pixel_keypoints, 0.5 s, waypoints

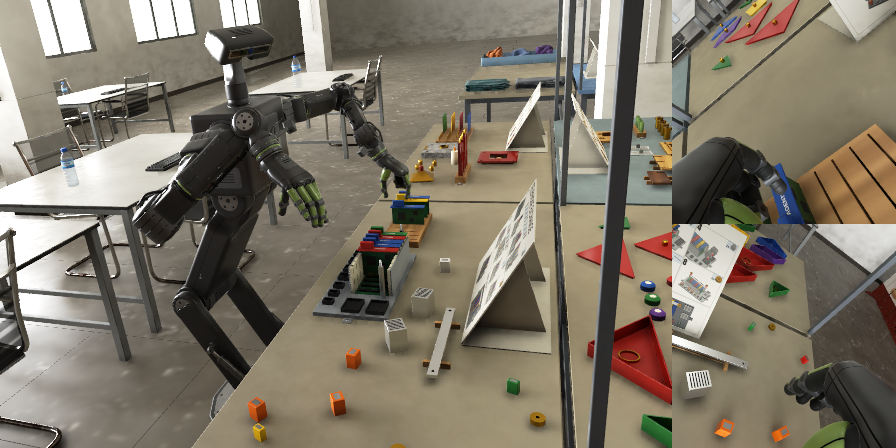R -73 -20 1226, 10 93 37, 78 16 -61, 96, tips 15 -12 123, 21 106 124, 4 106 125, -13 107 122, -28 104 102. L 202 -98 1910, 6 93 37, -95 -7 32, 36, tips 15 -12 124, 15 -81 125, 7 -44 74, -10 -40 66, -21 -39 59. Base. Camera 756, -10 -93 -36

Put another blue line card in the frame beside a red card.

R458405500t500500500m500500500 L560413513554463512567465514t500500500i499499500m500500500r500500500l500500500 B500500500
